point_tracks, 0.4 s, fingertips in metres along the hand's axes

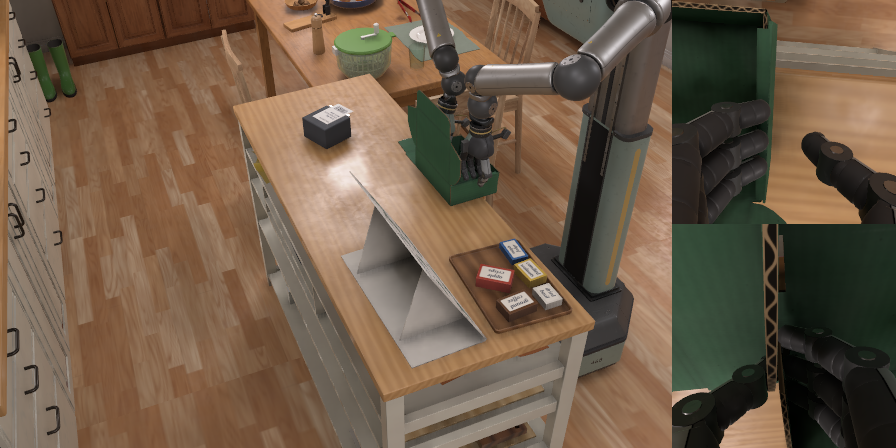R 294 -216 2195, -23 85 46, 37 52 -77, 0, tips 0 -10 144, 23 5 146, 0 5 146, -23 6 146. L 394 -131 1982, 7 77 64, 35 58 -74, 23, tips 0 22 145, 23 -18 145, 0 -19 145, -23 -19 145. Base. Camera 1259, -7 -78 -63
0: (441.6, 117.5, 2.139)
1: (428.3, 151.9, 2.203)
2: (431.4, 154.7, 2.187)
3 thumb: (0.000, -0.010, 0.144)
4 index: (0.023, 0.005, 0.146)
5 middle: (0.000, 0.005, 0.146)
6 ring: (-0.023, 0.006, 0.146)
10: (478.7, 139.9, 1.906)
11: (479.8, 180.2, 1.966)
12: (472.3, 172.1, 1.998)
13 thumb: (0.000, 0.022, 0.145)
14 index: (0.023, -0.018, 0.145)
15 middle: (0.000, -0.019, 0.145)
16 ring: (-0.023, -0.019, 0.145)
base: (0.000, 0.000, 0.000)

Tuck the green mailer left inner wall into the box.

0: (441.1, 119.3, 2.143)
1: (427.9, 153.5, 2.207)
2: (431.0, 156.4, 2.192)
3 thumb: (0.000, 0.005, 0.137)
4 index: (0.023, -0.002, 0.144)
5 middle: (0.000, -0.002, 0.143)
6 ring: (-0.023, -0.003, 0.143)
10: (477.5, 141.3, 1.927)
11: (477.5, 182.4, 1.983)
12: (468.9, 173.4, 2.019)
14 index: (0.023, -0.024, 0.148)
15 middle: (0.000, -0.024, 0.148)
16 ring: (-0.023, -0.024, 0.148)
